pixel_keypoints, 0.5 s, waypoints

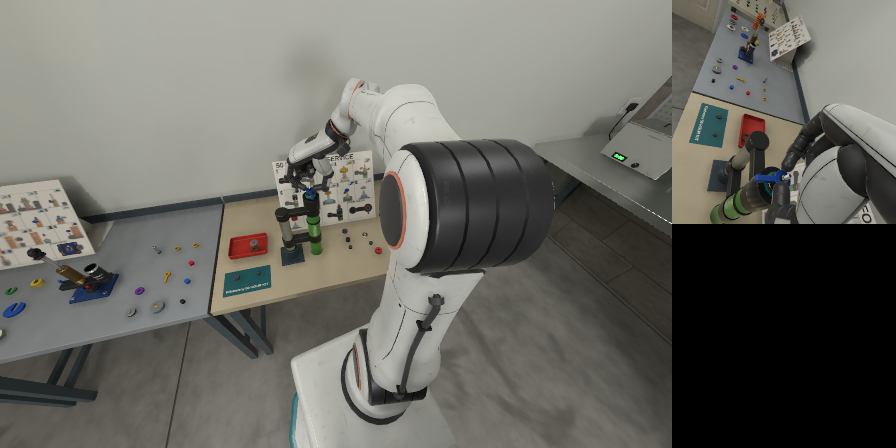R -81 -104 699, 0 67 74, -98 -16 14, 7, tips 25 46 154, 25 85 157, 9 64 89, -14 61 79, -32 60 72. Base. Head -23 48. Camera 1521, 0 -67 -74

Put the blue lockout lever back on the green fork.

R470401510476453509471451507t501507497i501494497m500499500r500500500l501500500 B500500500
